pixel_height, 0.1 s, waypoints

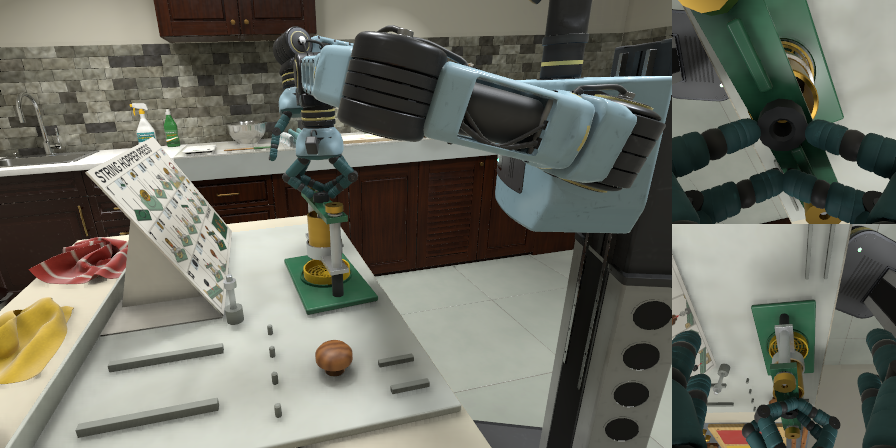R -78 136 853, 5 97 -25, 98 0 21, 112, tips 18 -66 131, 19 66 131, -19 66 131, -19 -66 131. L -34 202 703, 0 100 0, -99 0 12, 25, tips 19 20 109, 19 -21 110, -19 -7 108, -19 6 108. Base. Camera 377, -1 34 94, 100 4 0

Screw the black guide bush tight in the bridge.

R302151241500500500499t500500500i500500500m500500500r500500500 L323198175499525500485t500498498i500506497m500503498r500498498 B500500500
